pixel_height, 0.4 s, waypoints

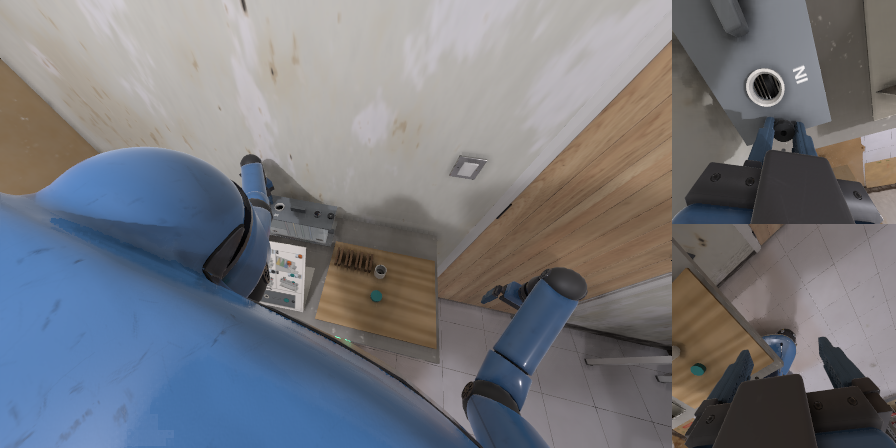R 516 720 181, 0 100 0, 79 0 -62, 94. L -315 782 662, 0 100 0, -69 0 -72, 29. Base. Head 38 55. Camera 936, 0 82 57, 100 0 0

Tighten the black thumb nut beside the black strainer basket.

R502308216 L266202153500500500519
